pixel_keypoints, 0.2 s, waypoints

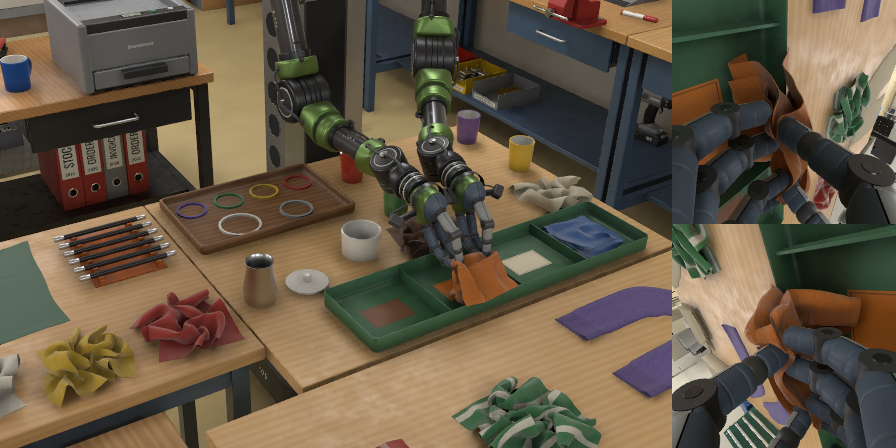R 228 65 1703, 45 87 -19, -22 31 93, 0, tips 0 -5 144, 12 8 144, -12 6 147. L 286 49 1735, 25 93 -28, 29 -35 -89, 0, tips 0 3 144, 12 -17 144, -12 -9 147. Base. Camera 1003, 1 -86 -50

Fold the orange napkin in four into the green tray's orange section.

R589466500t500516491i500494498m500485493 L629450500t500486493i500504498m500516493 B500500500
